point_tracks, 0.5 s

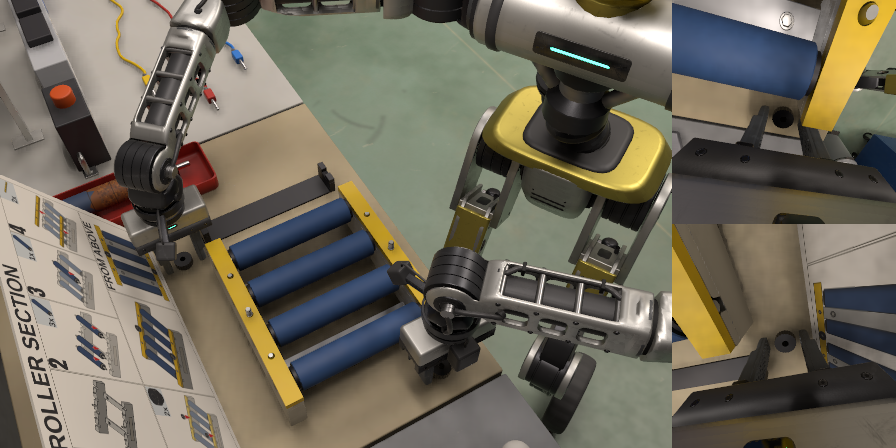R -233 52 1013, 6 60 80, -88 40 -24, 42. L 142 189 883, 6 61 79, 89 -39 24, 42. Camera 842, -5 -61 -79
0: (161.9, 208.4, 0.918)
1: (201.5, 248.8, 1.021)
2: (163.6, 265.5, 1.006)
10: (448.6, 320.5, 0.788)
11: (460.7, 354.2, 0.891)
12: (421.5, 374.9, 0.876)

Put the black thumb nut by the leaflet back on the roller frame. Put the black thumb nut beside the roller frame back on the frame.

0: (162.5, 208.5, 0.919)
1: (194.7, 252.2, 1.019)
2: (170.3, 262.8, 1.009)
10: (448.3, 321.1, 0.789)
11: (453.5, 358.5, 0.888)
12: (428.3, 371.8, 0.879)
